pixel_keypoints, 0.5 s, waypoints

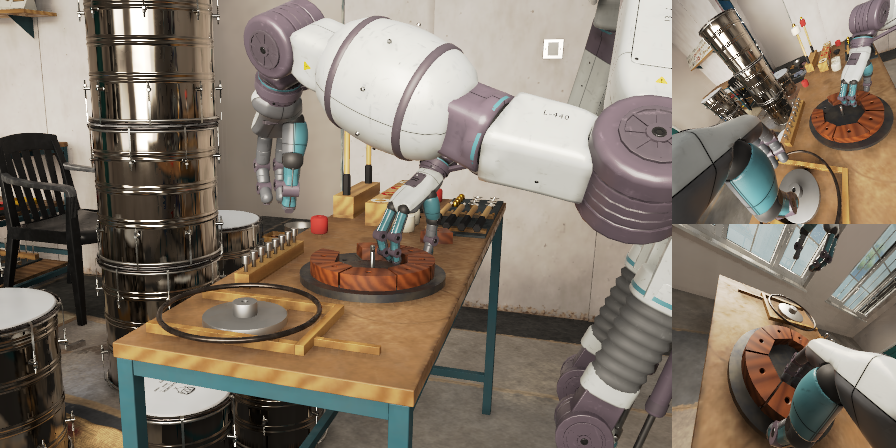R 154 56 1332, 0 97 22, -83 12 -54, 67, tips 21 14 153, 30 103 154, 5 102 154. L -81 -43 987, 0 97 22, 33 21 -92, 50, tips 21 -23 153, 29 -93 154, 6 -93 154. Camera 390, 1 -98 -22

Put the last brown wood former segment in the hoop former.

R576434496589518495558526497t500500500i500499500m501500500 L445336500452462498439450502t500500500i500501500m500500500
